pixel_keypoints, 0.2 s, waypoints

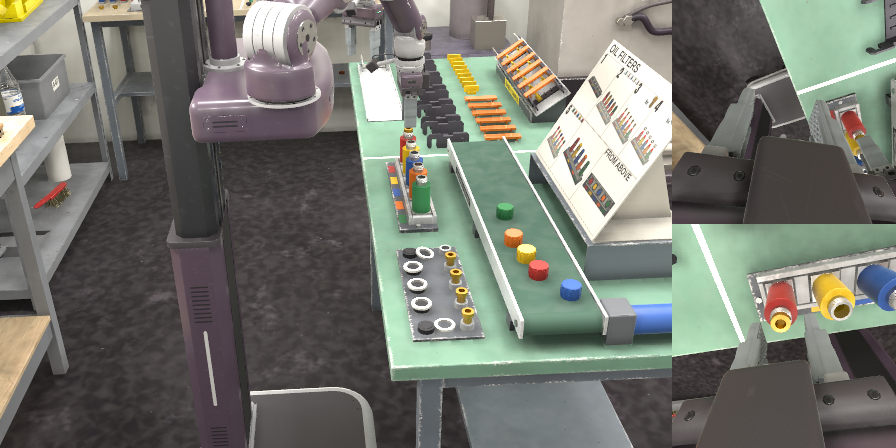R 176 -254 1887, 4 88 47, 4 47 -88, 40. L 70 -446 2029, 3 88 48, 86 22 -46, 57. Base. Camera 1683, -4 -88 -47

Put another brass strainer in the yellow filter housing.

R575266478572333478576347478 L525173500 B500500500
